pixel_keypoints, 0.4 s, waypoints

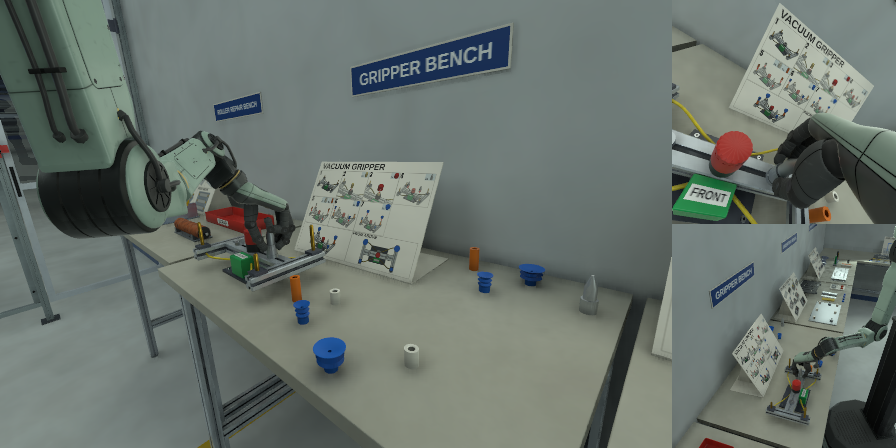R -162 48 811, 7 96 26, 88 -18 44, 17, tips 17 38 148, 31 73 149, 8 74 149, -13 49 76. Base. Camera 1193, -7 -96 -26

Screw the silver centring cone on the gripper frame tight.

R429455501431527509439526492t508528490i498487496m499487495r500501495 B500500500
